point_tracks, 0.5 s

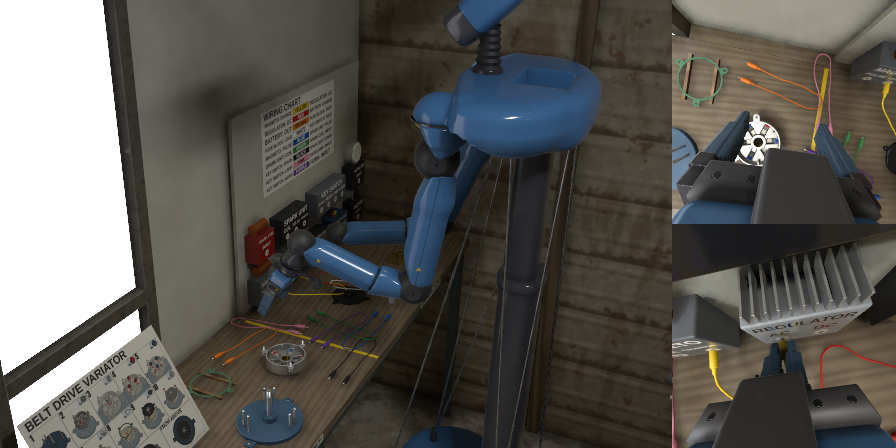R -125 162 2549, -58 59 56, 43 -36 83, 11. L -178 218 2160, -39 75 54, 44 -37 82, 94. Base. Camera 1256, 1 -91 -41
0: (317.9, 251.3, 2.481)
1: (295.1, 273.8, 2.536)
2: (299.5, 270.0, 2.561)
10: (286.7, 270.1, 2.095)
11: (281.7, 291.5, 2.207)
12: (261.2, 309.9, 2.113)
base: (0.000, 0.000, 0.000)

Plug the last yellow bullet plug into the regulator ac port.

0: (317.8, 251.4, 2.482)
1: (295.8, 273.1, 2.541)
2: (298.7, 270.6, 2.558)
10: (286.6, 270.1, 2.095)
11: (281.6, 291.5, 2.207)
12: (261.1, 309.8, 2.114)
